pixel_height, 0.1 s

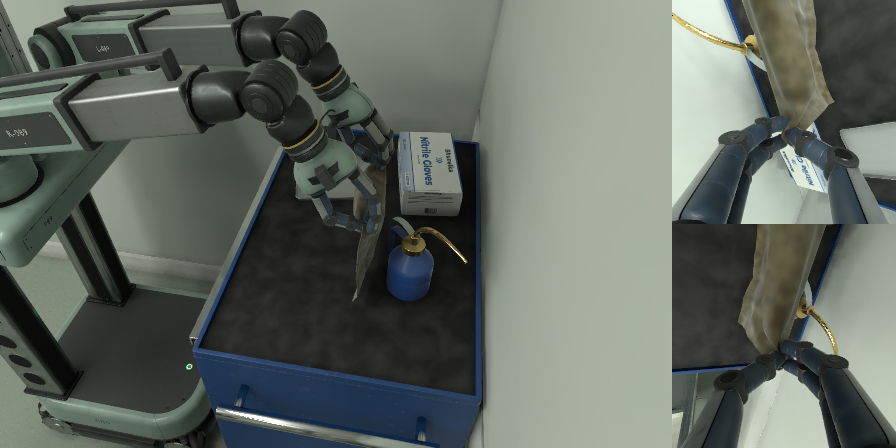R 41 539 564, 52 85 -10, 85 -50 18, 0, tips 0 -7 146, 12 4 148, -12 5 148. L 74 541 725, 52 85 -10, -72 50 49, 0, tips 0 9 146, 12 -4 147, -12 -2 147. Camera 733, 0 69 72, 100 0 0

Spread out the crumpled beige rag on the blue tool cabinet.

R366226185499500499500t500518491i500485493m500486493 L381163182499500499500t500484492i500512494m500514493
